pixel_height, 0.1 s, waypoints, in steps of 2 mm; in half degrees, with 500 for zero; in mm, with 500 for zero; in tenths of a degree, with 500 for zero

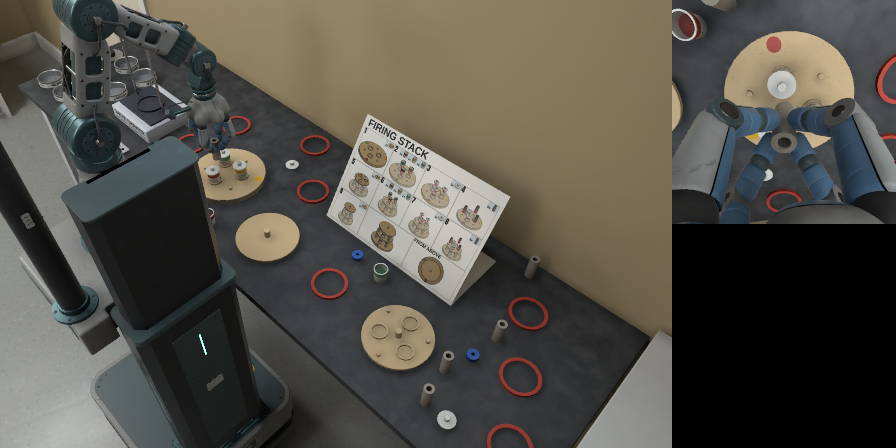R -327 1004 1203, 1 100 0, 24 0 97, 17, tips 0 -18 156, 18 0 157, 0 18 157, -18 0 157. Base. Camera 1907, 0 74 67, 100 0 0

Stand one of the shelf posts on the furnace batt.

R201143439500493500486t500506497i490500495m500489495r511500495 B500500500
